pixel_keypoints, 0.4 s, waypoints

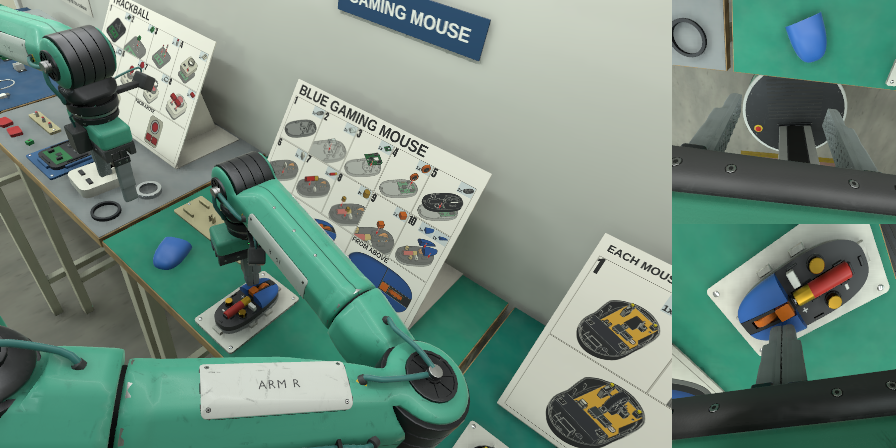R -146 92 822, -7 74 67, -89 26 -38, 0. L -361 -71 780, -7 74 67, 71 51 -49, 77. Camera 1478, 7 -74 -67

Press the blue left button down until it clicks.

R411501501423574502409580500 L263337501296455501269414501
